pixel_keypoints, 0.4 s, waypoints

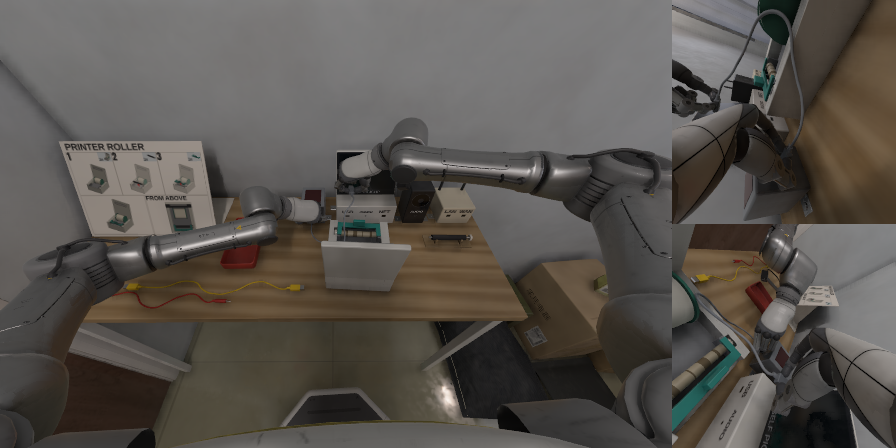R 46 -100 688, -2 33 94, -100 -2 -2, 3, tips 17 36 122, 19 64 124, 7 48 67, -11 47 60. L -80 -15 774, 3 11 99, -100 4 3, 2, tips 18 -38 121, 19 -64 123, 7 -48 67, -11 -46 60. Base. Head -3 48. Camera 1459, 0 -67 -75

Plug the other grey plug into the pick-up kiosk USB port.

R518415501516449501511449501t497506498i501493497m500500500r500500500 L470482507473490506477490506t500481492i503517491m500500501r500500500 B500500500
